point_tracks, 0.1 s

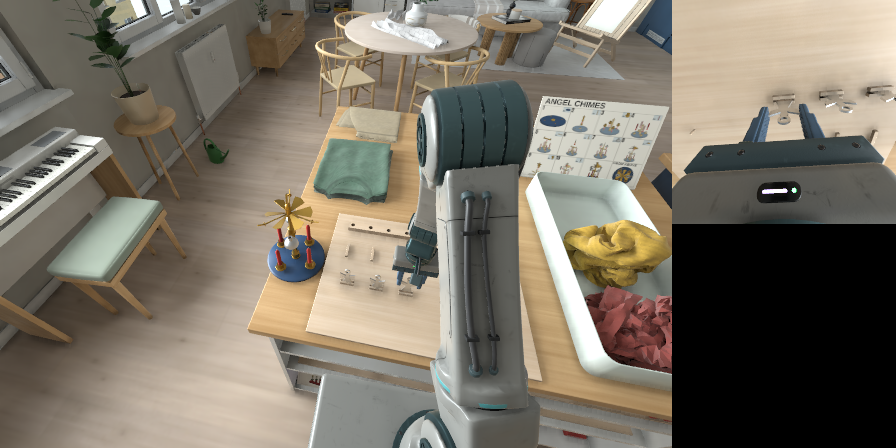R 199 157 814, 0 67 74, -98 -16 14, 43. Base. Head 10 48. Camera 783, 0 -67 -74
0: (417.5, 254.7, 0.725)
1: (420.2, 283.1, 0.809)
2: (396.7, 278.8, 0.818)
base: (0.000, 0.000, 0.000)
head: (0.173, 0.839)

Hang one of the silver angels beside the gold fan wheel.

0: (416.7, 246.3, 0.706)
1: (417.6, 276.4, 0.790)
2: (397.5, 272.0, 0.799)
